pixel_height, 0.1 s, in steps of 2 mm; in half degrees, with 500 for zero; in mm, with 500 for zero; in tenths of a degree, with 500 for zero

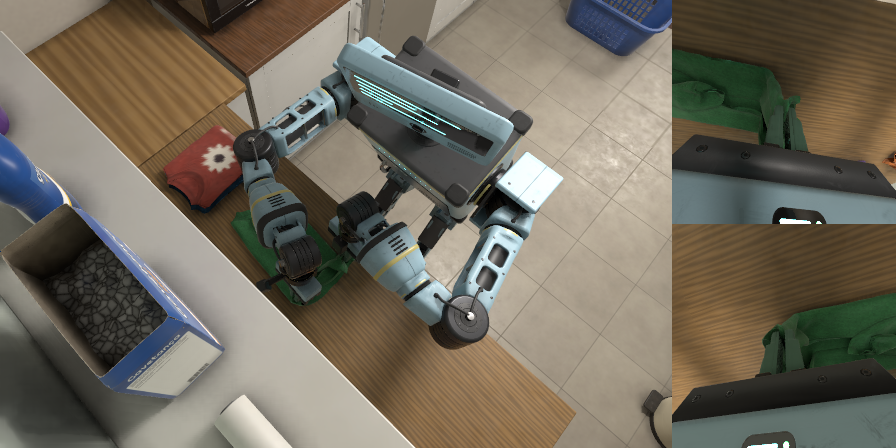R -77 1102 279, -9 99 -14, -65 5 76, 6. L 44 1101 381, -9 99 -13, 65 -4 -76, 5. Base. Camera 2134, 2 92 39, 100 -2 0

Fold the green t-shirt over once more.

R296293516500500500501 L345254516500500500495 B500497500
